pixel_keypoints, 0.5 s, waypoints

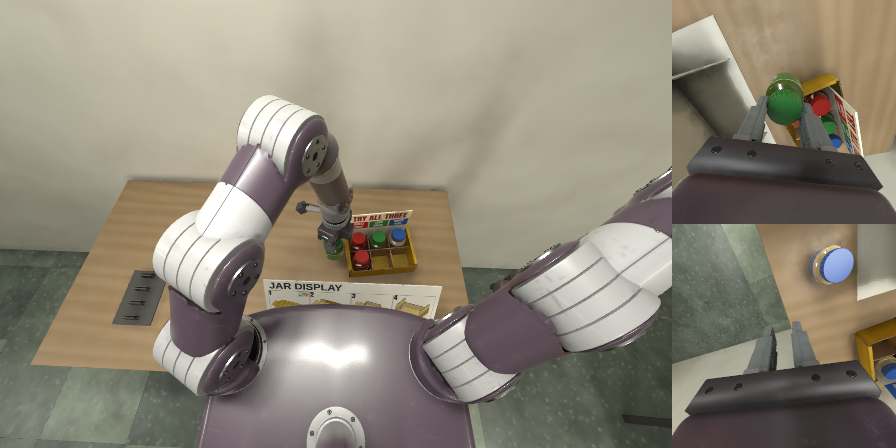R 418 215 737, 0 51 86, -98 -16 9, 24. L -3 49 801, 0 50 87, 50 -75 43, 45. Base. Camera 906, 0 -51 -86

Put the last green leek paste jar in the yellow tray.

R684601500 L529495496534521487516533506 B500500500
